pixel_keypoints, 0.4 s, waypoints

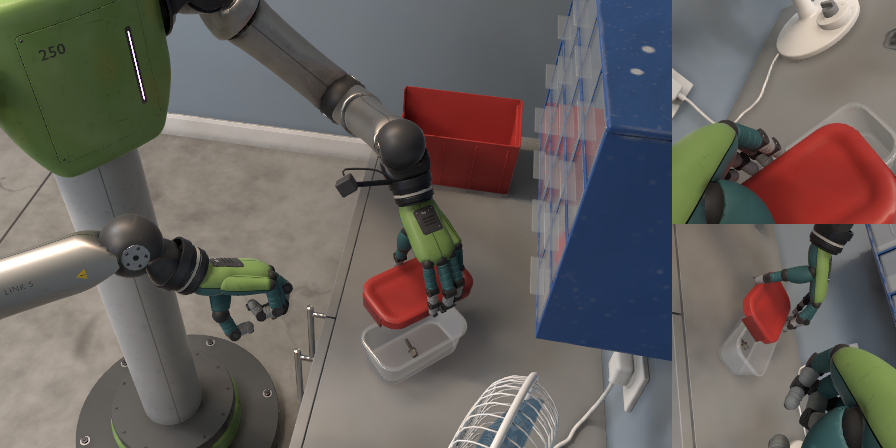R -95 138 942, 31 85 44, 84 -46 30, 12, tips 17 28 107, 18 66 108, 6 44 74, -10 40 66, -21 39 59. L 126 93 1100, -3 73 68, -48 -61 63, 93, tips 15 8 124, 21 -100 125, 4 -100 126, -13 -100 122, -28 -95 107. Camera 1781, 0 -70 -72

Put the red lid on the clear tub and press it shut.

R395541500416663499439643501t501500500i500500500m500500500r500500500l500501499 L589531480562583478598648485t498473503i500518503m501510500r501505501l500499499
